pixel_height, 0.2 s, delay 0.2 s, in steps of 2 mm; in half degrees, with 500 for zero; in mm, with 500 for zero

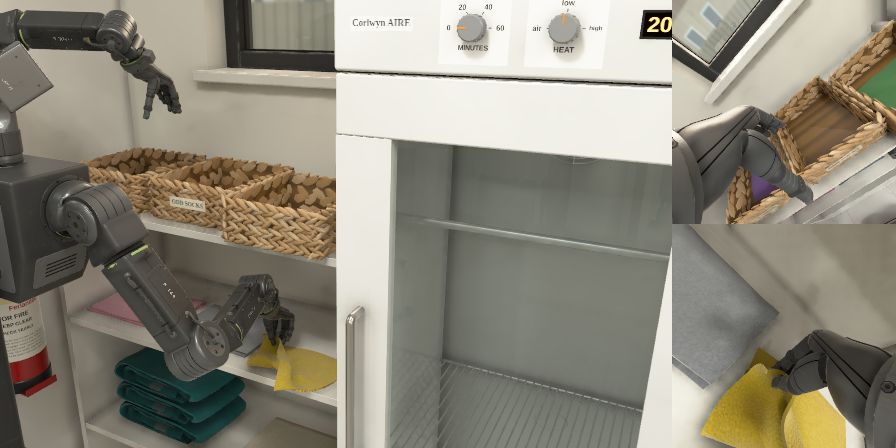R -158 781 1424, -2 100 -3, 45 3 89, 0, tips 11 31 105, 21 41 105, 2 43 106, -11 38 102, -23 40 92. L -397 212 1447, 0 100 0, -48 0 -88, 81, tips 13 10 103, 18 -89 104, 3 -90 105, -11 -90 102, -24 -88 86. Camera 1685, 0 32 95, 100 1 0

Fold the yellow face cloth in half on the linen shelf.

R277341445495500503500t504523490i495489495m502492496r500500500l500500500 L161111737
